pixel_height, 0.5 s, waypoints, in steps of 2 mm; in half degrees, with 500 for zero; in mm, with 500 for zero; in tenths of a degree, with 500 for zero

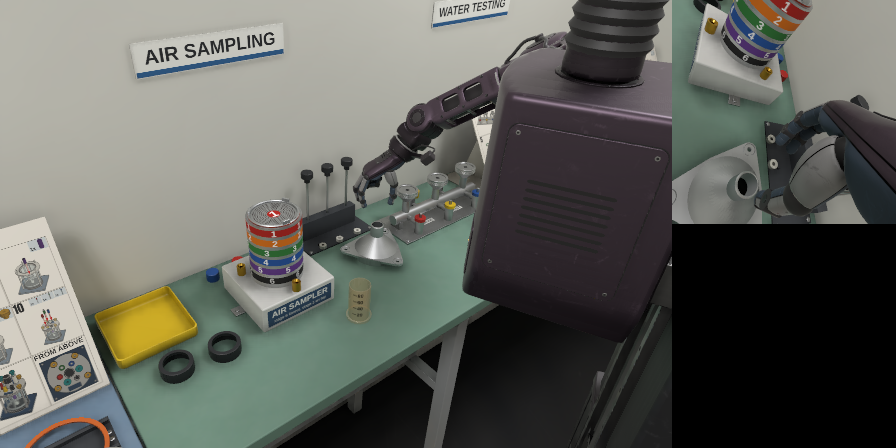R 98 564 971, 3 100 0, -100 3 -6, 46, tips 12 10 105, 20 69 105, 5 69 105, -9 34 55, -18 33 50. Base. Camera 1487, 1 54 84, 100 -1 0

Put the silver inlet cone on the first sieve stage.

R378214443501500503501t500500500r500500500l500500500
